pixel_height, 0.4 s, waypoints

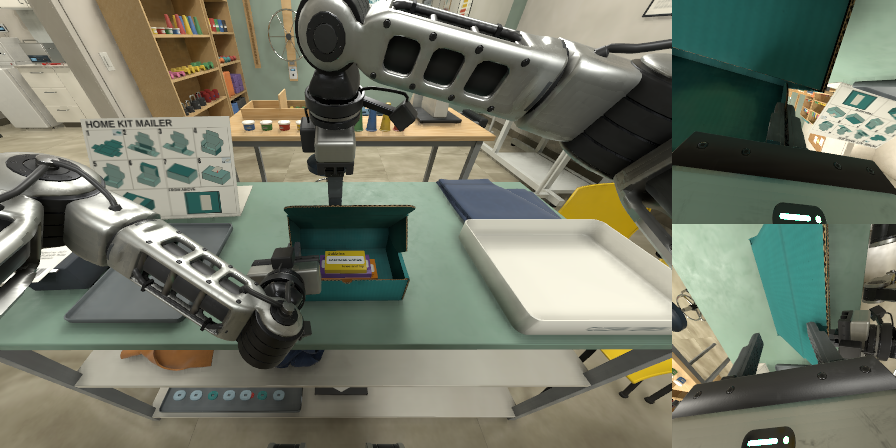R -2 195 335, 0 97 26, 1 26 -97, 62. L -86 336 320, -5 32 95, -100 5 -6, 2. Base. Head 0 40. Camera 449, 0 64 77, 100 0 0

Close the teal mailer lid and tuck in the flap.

R335217196502500501481 L293248111499500500498 B500500500 E500500
